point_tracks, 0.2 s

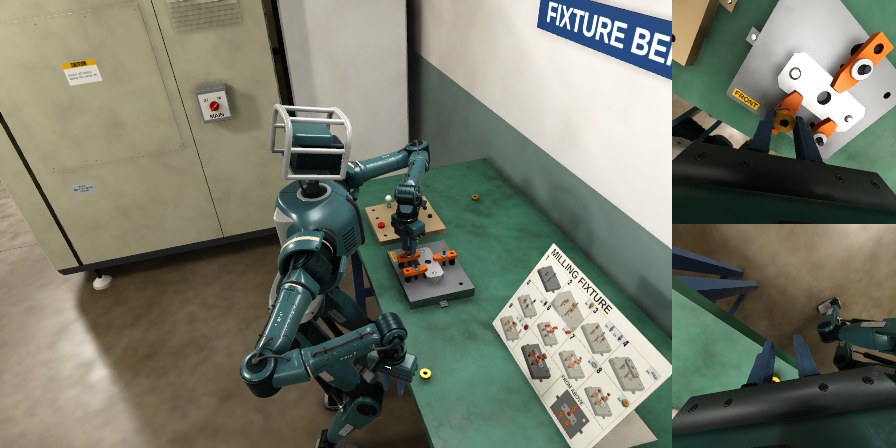R 144 407 1177, 10 81 57, -88 -19 43, 27. L 239 80 1550, 11 81 58, 58 42 -70, 27. Base. Camera 1085, -11 -81 -57
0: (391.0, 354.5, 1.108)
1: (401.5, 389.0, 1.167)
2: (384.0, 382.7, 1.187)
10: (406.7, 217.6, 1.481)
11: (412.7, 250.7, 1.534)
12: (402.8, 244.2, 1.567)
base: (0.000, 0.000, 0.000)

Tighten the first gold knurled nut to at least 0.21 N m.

10: (406.6, 217.6, 1.482)
11: (409.2, 249.0, 1.543)
12: (406.0, 245.8, 1.558)
